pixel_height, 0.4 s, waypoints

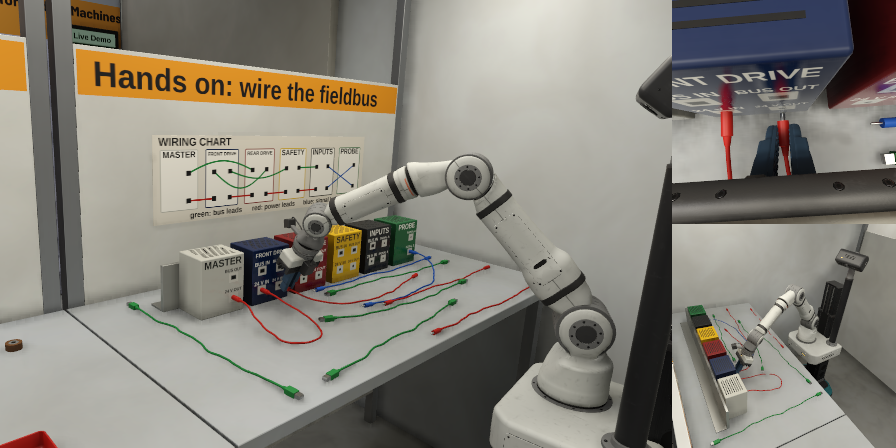R -102 461 1313, -34 88 32, 68 0 73, 11. Base. Camera 510, 1 21 98, 100 -6 0

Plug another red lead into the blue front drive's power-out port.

R282282049500500500489 B500500500
